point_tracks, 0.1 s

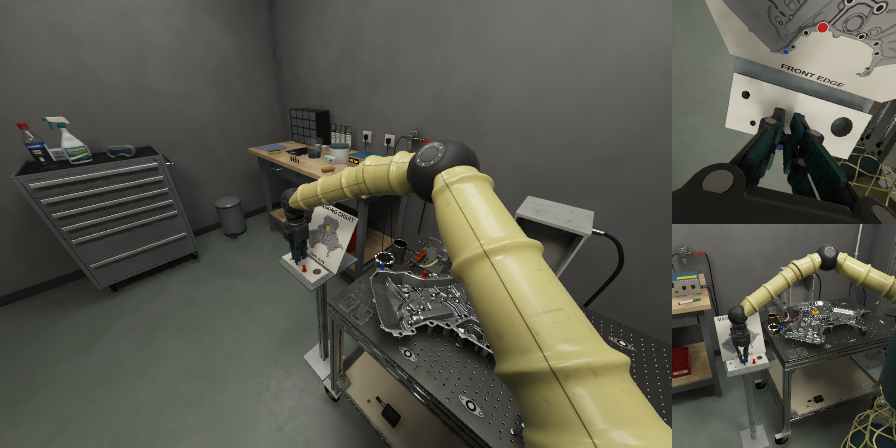R -143 120 871, 0 86 52, 69 38 -62, 10. Base. Camera 616, 0 -85 -52
0: (295.7, 227.9, 0.809)
1: (296.1, 252.2, 0.881)
2: (300.7, 255.8, 0.862)
base: (0.000, 0.000, 0.000)

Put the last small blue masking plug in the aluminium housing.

0: (295.2, 218.4, 0.785)
1: (296.4, 244.7, 0.853)
2: (299.6, 247.0, 0.841)
